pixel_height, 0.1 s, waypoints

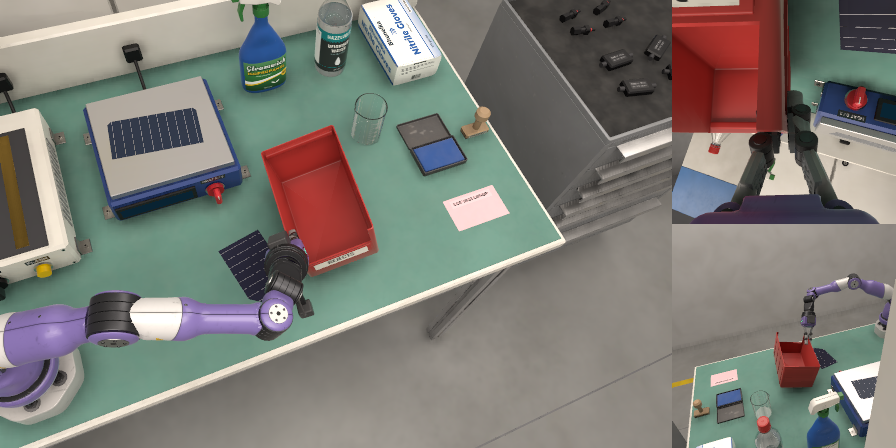R -6 878 414, 1 70 72, -91 31 -29, 3. Camera 988, 8 89 45, 100 -9 0

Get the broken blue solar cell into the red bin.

R289238105502500499497
